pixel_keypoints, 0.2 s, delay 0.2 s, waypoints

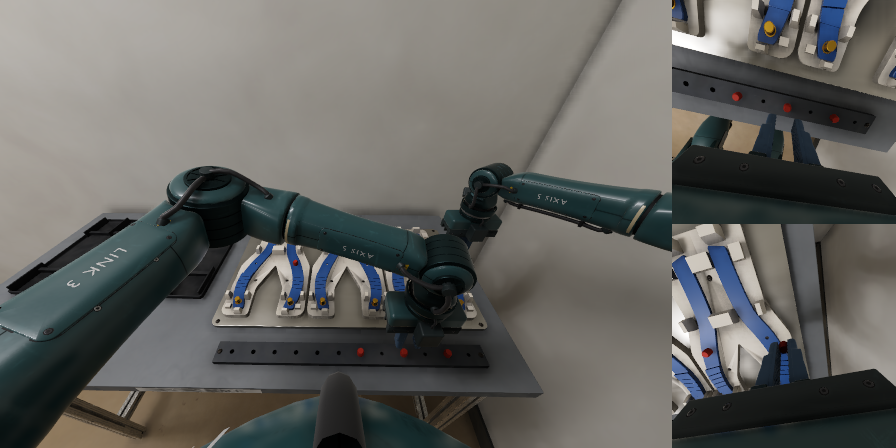R 316 74 588, 0 78 62, 100 1 -1, 12. L 133 214 413, -2 78 62, 100 2 0, 23. Base. Camera 1364, 0 -79 -62

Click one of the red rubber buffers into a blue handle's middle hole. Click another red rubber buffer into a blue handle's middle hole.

R636485499614540500622540500 L587621526582675519559674520
